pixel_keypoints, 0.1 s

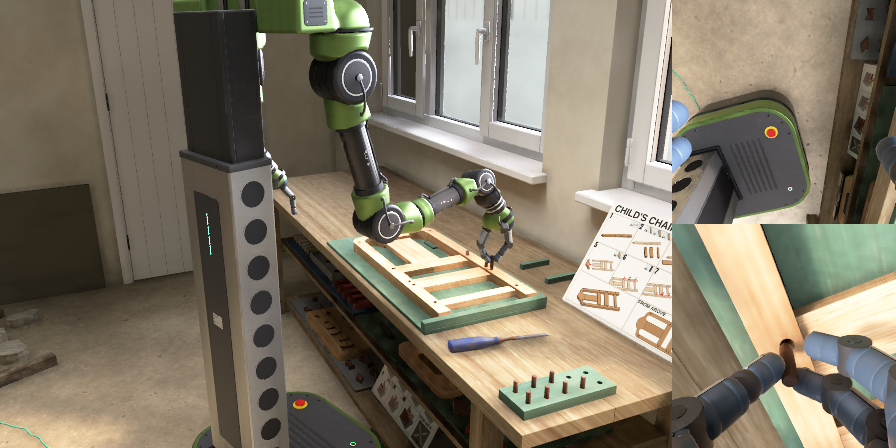R 457 95 1848, -2 94 34, -100 1 -9, 7, tips 0 -8 145, 12 20 147, -12 11 146. L -207 -38 2183, 3 95 32, 95 -12 29, 111, tips 0 65 146, 12 -63 147, -12 -63 147. Base. Camera 774, -3 -95 -32

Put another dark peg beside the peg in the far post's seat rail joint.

R660491500658549500652550501t500505498i500501500m500494498 L437431500t500500500i500500500m500500500 B500500500
